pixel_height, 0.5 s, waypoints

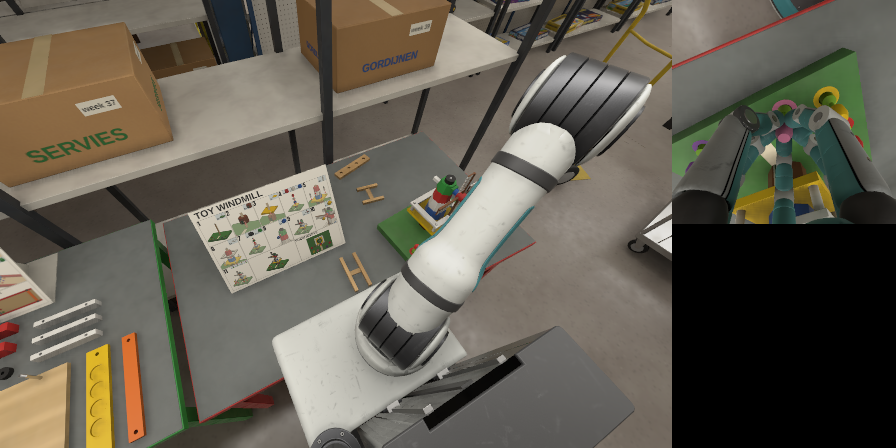R 369 811 426, -11 99 6, -68 -11 73, 13, tips 0 -13 147, 13 -4 146, 9 12 147, -9 13 147, -14 -4 147. Base. Camera 888, 0 83 55, 100 0 0

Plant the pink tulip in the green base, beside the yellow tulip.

R447252070500500500488t499509495i492502496m491491493r506487492l514507491 B500500500
